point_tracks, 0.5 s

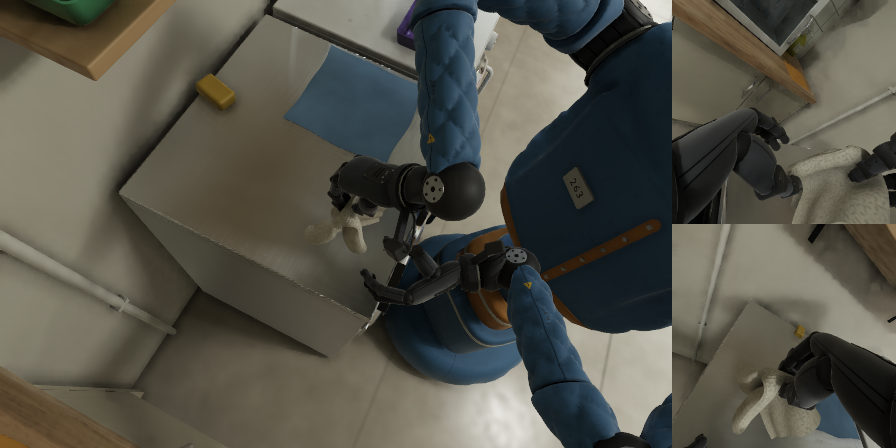R 23 -28 663, -13 35 93, -74 -65 14, 4, tips 10 40 122, 24 57 123, 6 63 125, -13 56 121. L 77 62 704, -79 -49 36, 54 -84 6, 50, tips 17 -13 123, 27 -80 125, 6 -80 124, -16 -80 121. Camera 1618, 9 -39 -92
0: (363.5, 171.7, 0.552)
1: (354.5, 210.9, 0.662)
2: (343.6, 201.5, 0.665)
3: (0.010, 0.040, 0.122)
4: (0.024, 0.057, 0.123)
5: (0.006, 0.063, 0.125)
6: (-0.013, 0.056, 0.121)
10: (440.3, 297.0, 0.661)
11: (389.8, 241.9, 0.707)
12: (368.2, 276.0, 0.702)
13: (0.017, -0.013, 0.123)
14: (0.027, -0.080, 0.125)
15: (0.006, -0.080, 0.124)
16: (-0.016, -0.080, 0.121)

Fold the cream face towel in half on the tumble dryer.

0: (363.1, 171.5, 0.553)
1: (353.3, 210.0, 0.662)
2: (344.2, 202.1, 0.665)
3: (0.021, 0.068, 0.108)
4: (0.024, 0.042, 0.117)
5: (0.006, 0.051, 0.120)
6: (-0.013, 0.051, 0.119)
10: (414.7, 280.5, 0.679)
11: (366.0, 229.5, 0.725)
12: (346.9, 259.4, 0.721)
13: (0.017, -0.016, 0.124)
14: (0.026, -0.076, 0.125)
15: (0.006, -0.076, 0.124)
16: (-0.015, -0.077, 0.121)
